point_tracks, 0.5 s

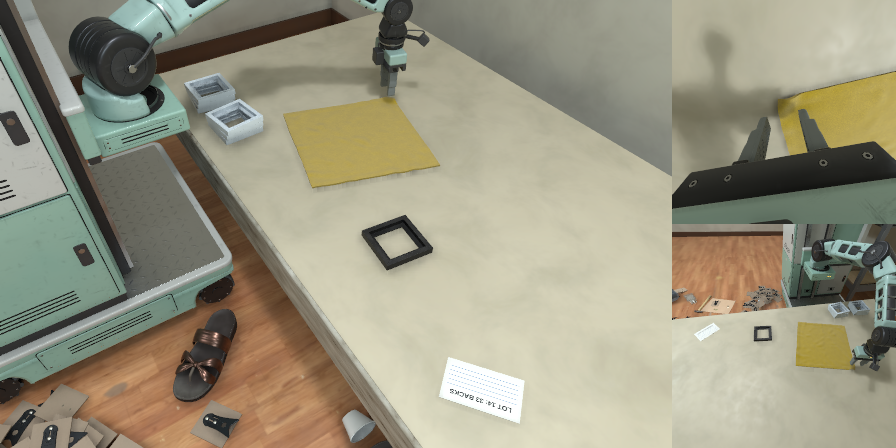R 142 -379 1392, 0 70 72, 29 69 -67, 41. Camera 781, 0 -70 -72
0: (390.2, 44.2, 1.305)
1: (382.8, 80.0, 1.412)
2: (390.6, 91.2, 1.371)

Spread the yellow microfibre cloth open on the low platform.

0: (389.8, 56.0, 1.325)
1: (382.6, 90.5, 1.432)
2: (390.4, 101.8, 1.391)
